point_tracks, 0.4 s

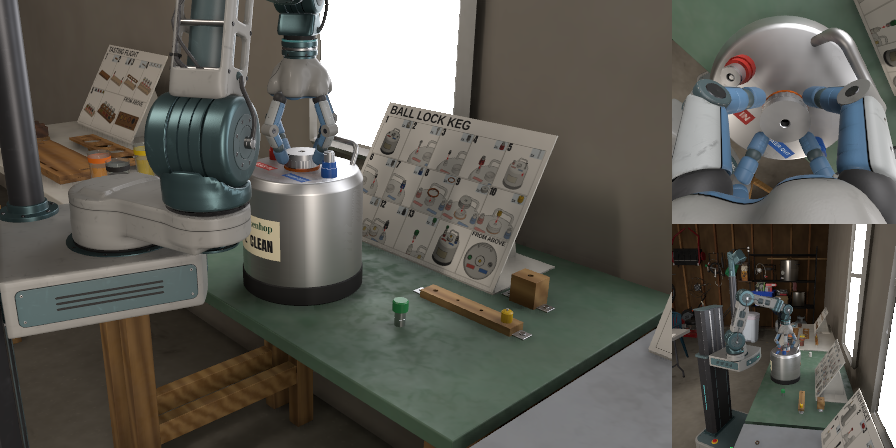R -60 -127 1260, 0 94 34, 72 24 -65, 63, tips 0 -41 157, 42 0 157, 0 41 157, -41 0 157. Base. Camera 554, 1 -94 -34
0: (299.1, 79.3, 1.219)
1: (283.7, 145.2, 1.287)
2: (317.0, 153.6, 1.233)
3: (0.000, -0.041, 0.157)
4: (0.042, 0.000, 0.157)
5: (0.000, 0.041, 0.157)
6: (-0.041, 0.000, 0.157)
base: (0.000, 0.000, 0.000)

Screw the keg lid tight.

0: (299.2, 79.3, 1.219)
1: (275.2, 150.1, 1.254)
2: (324.6, 148.6, 1.266)
3: (0.000, -0.042, 0.158)
5: (0.000, 0.042, 0.157)
6: (-0.042, 0.000, 0.158)
base: (0.000, 0.000, -0.001)
